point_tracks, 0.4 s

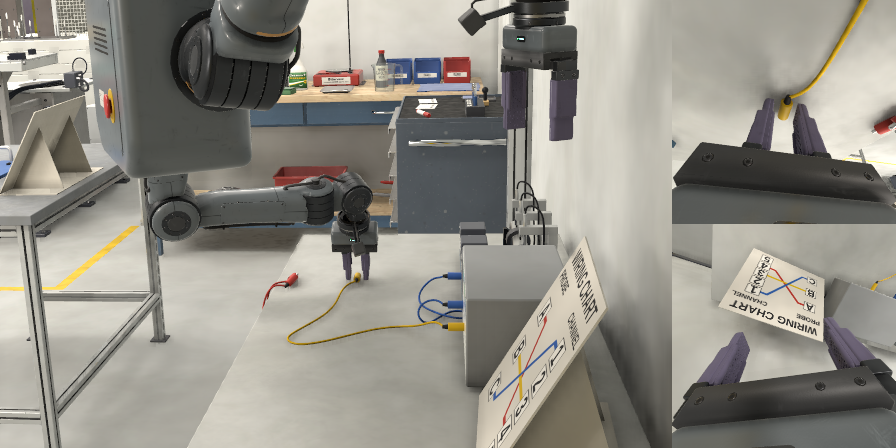R 253 -125 1164, 3 97 26, -37 -23 90, 94. L 46 104 2001, 7 80 60, -99 0 11, 27. Base. Camera 643, -3 -97 -26
0: (538.0, 26.3, 1.133)
1: (562.5, 129.9, 1.113)
2: (511.4, 117.9, 1.216)
10: (353.2, 226.9, 1.929)
11: (345.7, 271.0, 2.004)
12: (367.1, 271.0, 1.999)
base: (0.000, 0.000, 0.000)

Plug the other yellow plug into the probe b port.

0: (537.9, 26.5, 1.133)
1: (562.5, 130.1, 1.113)
2: (511.4, 118.1, 1.216)
10: (353.1, 229.6, 1.930)
11: (345.6, 273.5, 2.005)
12: (367.1, 273.6, 1.999)
